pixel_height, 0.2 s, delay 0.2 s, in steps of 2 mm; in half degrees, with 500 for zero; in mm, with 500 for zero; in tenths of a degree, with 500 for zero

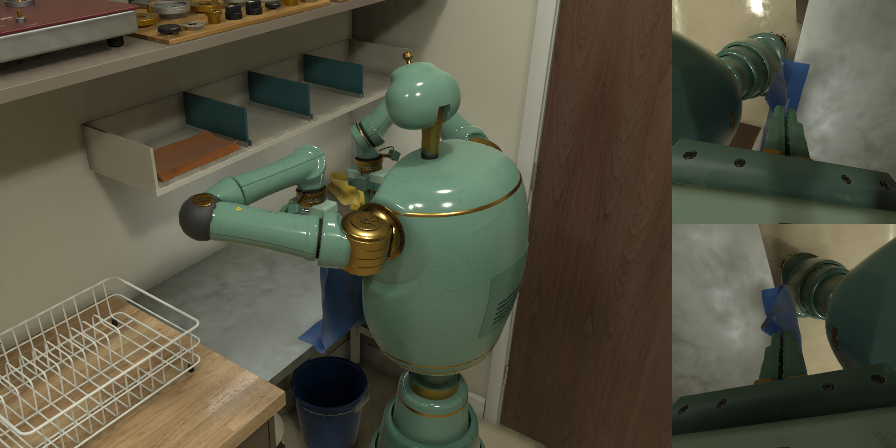R 87 797 1527, 7 100 -6, 79 -9 -61, 2. L -51 797 1349, 7 100 -6, -79 9 61, 2. Base. Camera 1919, 0 48 88, 100 1 0

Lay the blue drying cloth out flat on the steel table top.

R371214557500500500498 L316250558501500501498 B500500500
